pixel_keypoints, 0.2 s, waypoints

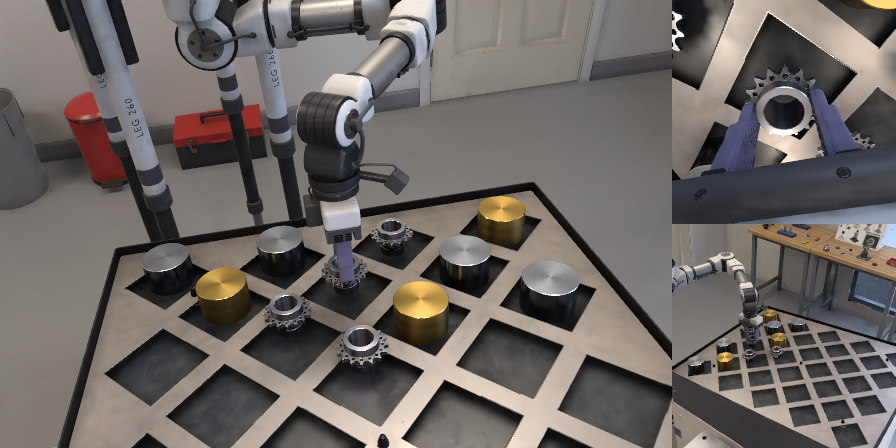R 11 54 876, 9 83 56, 13 54 -83, 45. Base. Camera 676, -8 -75 -65

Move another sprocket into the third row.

R497427484502520481508552489 B500500500
